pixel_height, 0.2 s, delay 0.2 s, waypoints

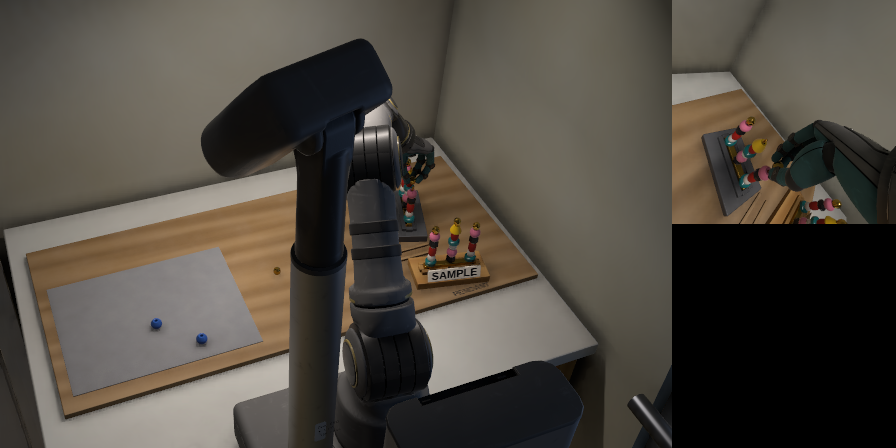R 188 1013 1265, 0 100 0, 87 0 49, 6, tips 12 30 104, 20 48 105, 6 50 105. Base. Camera 1160, 3 67 74, 100 -5 0

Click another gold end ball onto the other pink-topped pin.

R412179140500499501494t500506498i499499500m500496498 B499500500
